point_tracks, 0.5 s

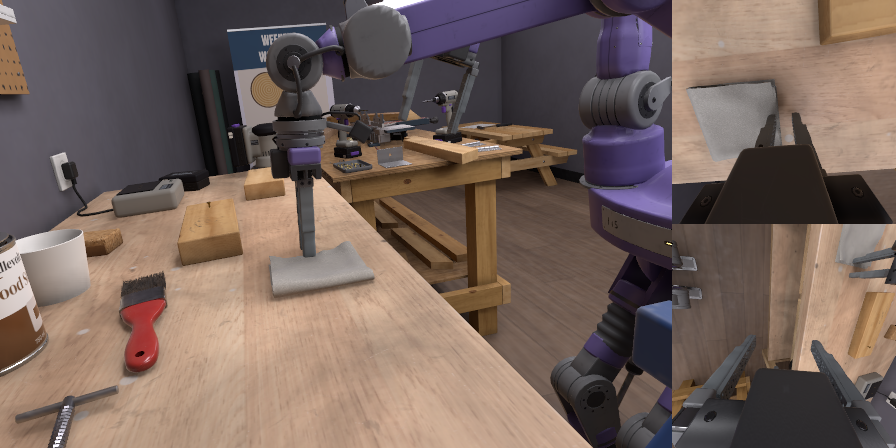R 157 -175 770, -24 94 22, -95 -19 -24, 80. L -40 28 639, 4 96 28, -19 -27 94, 22. Camera 1107, -11 -95 -29
0: (449.1, 46.0, 0.743)
1: (454.2, 126.3, 0.782)
2: (400.8, 112.0, 0.758)
10: (300.9, 157.7, 0.606)
11: (304.4, 238.7, 0.659)
12: (308.4, 248.1, 0.619)

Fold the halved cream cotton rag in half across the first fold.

0: (449.1, 46.0, 0.743)
1: (454.3, 126.3, 0.782)
2: (400.8, 111.9, 0.758)
10: (301.9, 147.9, 0.598)
11: (304.7, 229.3, 0.658)
12: (310.1, 241.0, 0.606)
